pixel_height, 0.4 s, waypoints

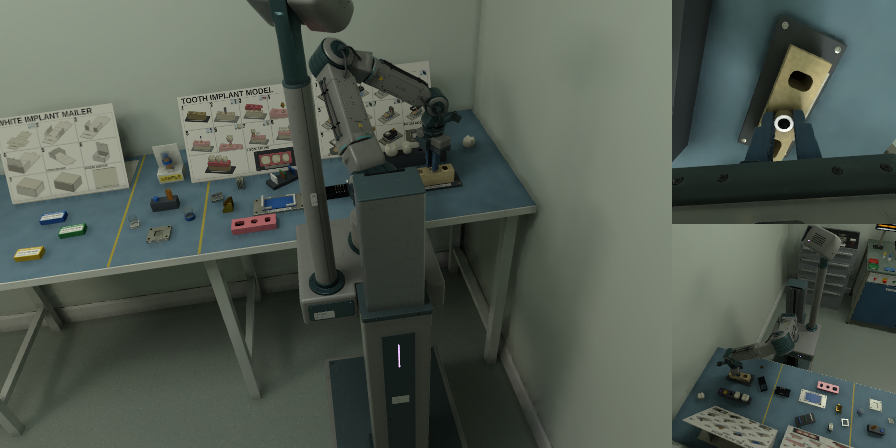R 220 960 1444, -1 100 1, 55 1 -83, 19. Base. Camera 1032, -6 63 77, 100 10 0

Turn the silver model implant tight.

R431164072500505500514 B500500500
